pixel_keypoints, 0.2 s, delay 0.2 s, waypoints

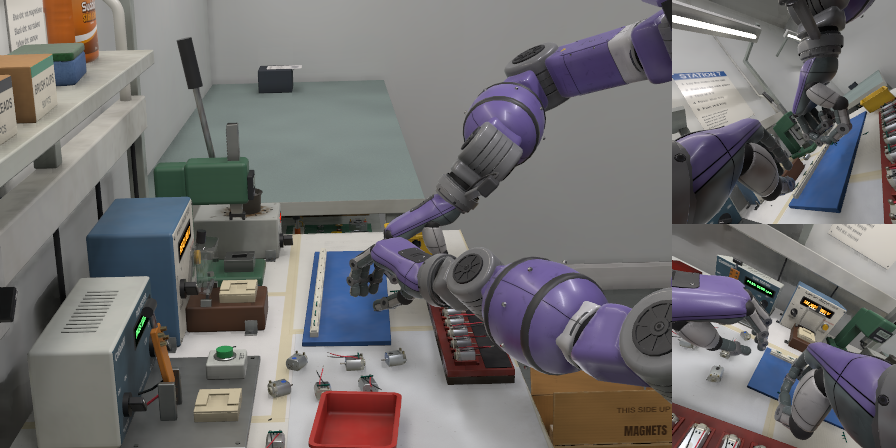R 105 91 1466, -3 99 16, -99 -5 12, 0, tips 18 40 106, 20 52 108, 6 44 68, -10 42 60. L 54 96 1389, -44 57 70, 45 81 -38, 10, tips 15 -34 124, 21 -59 126, 4 -59 125, -12 -60 122. Base. Camera 570, -3 -96 -28

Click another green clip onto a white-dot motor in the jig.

R604484482609610482592609483t500502499i500498499m500500500r500499501 L582531501545620500533589501t500500500i500500500m500500500 B500500500
